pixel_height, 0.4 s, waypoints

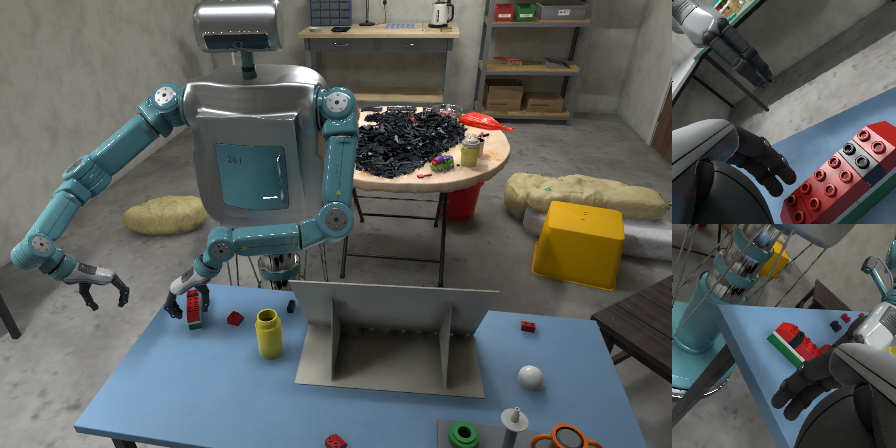R -611 776 923, 0 100 0, 96 -1 28, 47, tips 15 16 124, 24 78 125, 7 78 125. L -402 809 927, -1 100 0, 97 1 26, 48, tips 15 -15 124, 24 -78 125, 6 -78 125. Base. Camera 859, -2 52 86, 100 3 0

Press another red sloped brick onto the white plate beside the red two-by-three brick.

R107302083500500500499t500500500m500500500 L189303071501500499476t500487500i500514500m500512500 B500500500
